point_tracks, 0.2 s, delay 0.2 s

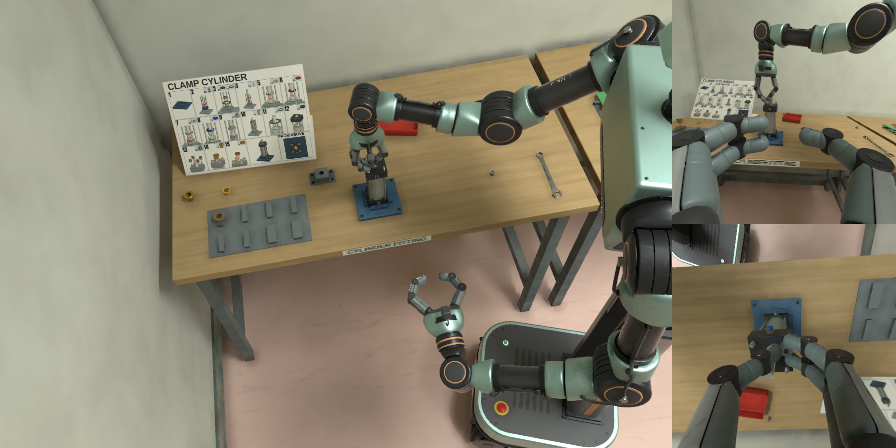R 89 -161 1603, 9 53 84, -98 18 0, 1, tips 0 -11 145, 12 8 147, -12 8 146. L 222 118 1379, -17 -87 46, 98 -19 2, 29, tips 0 24 129, 12 -23 131, -12 -23 131. Base. Camera 2317, -9 -54 -84
0: (365.7, 134.0, 1.502)
1: (371.8, 162.7, 1.603)
2: (363.9, 164.1, 1.603)
3: (0.000, -0.011, 0.145)
4: (0.012, 0.008, 0.147)
5: (-0.012, 0.008, 0.146)
10: (444.0, 323.0, 1.325)
11: (441.0, 271.9, 1.380)
12: (420.2, 275.9, 1.379)
13: (0.000, 0.024, 0.129)
14: (0.012, -0.023, 0.131)
15: (-0.012, -0.023, 0.131)
base: (0.000, 0.000, 0.000)

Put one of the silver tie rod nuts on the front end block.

0: (365.6, 134.3, 1.503)
1: (371.5, 162.8, 1.604)
2: (364.3, 164.4, 1.603)
3: (0.000, -0.005, 0.142)
4: (0.012, 0.003, 0.145)
5: (-0.012, 0.003, 0.144)
10: (443.9, 322.9, 1.325)
11: (440.9, 271.9, 1.380)
12: (420.2, 275.9, 1.379)
14: (0.012, -0.022, 0.131)
15: (-0.012, -0.023, 0.130)
